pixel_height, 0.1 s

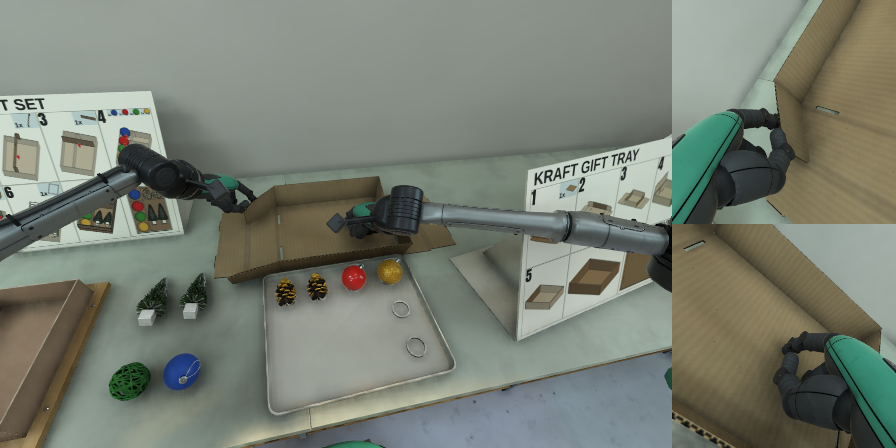R 73 475 408, -1 100 2, -24 -2 97, 0, tips 32 78 94, 29 110 121, 5 41 64, -10 38 59, -22 38 54. L -215 436 436, 1 100 0, -37 1 -93, 0, tips 33 -78 95, 29 -111 121, 5 -40 64, -10 -38 59, -22 -38 55. Base. Head -14 38. Camera 484, 2 72 70, 100 -3 0

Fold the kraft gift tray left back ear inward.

R360243003497500498500t500500500i500494503m500500500r500499501l500500500 L238220047499500500500t500500500i501502501m500501501r500500500l500500500
